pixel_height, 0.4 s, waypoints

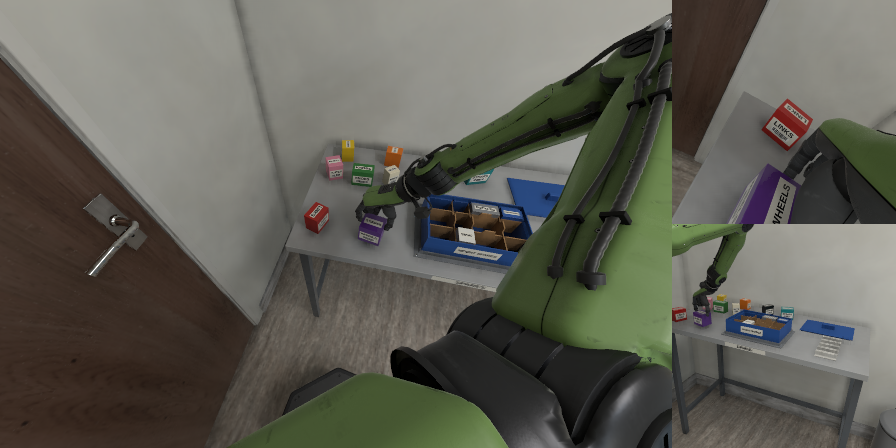R 101 516 408, 0 100 0, -91 0 41, 39, tips 15 9 124, 15 83 126, 7 44 67, -10 41 60. Base. Head -25 52. Camera 595, 0 79 61, 100 0 0

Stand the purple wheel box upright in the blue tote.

R377195180500500501486t500506500i500495500m500500500r500500500 B500500500
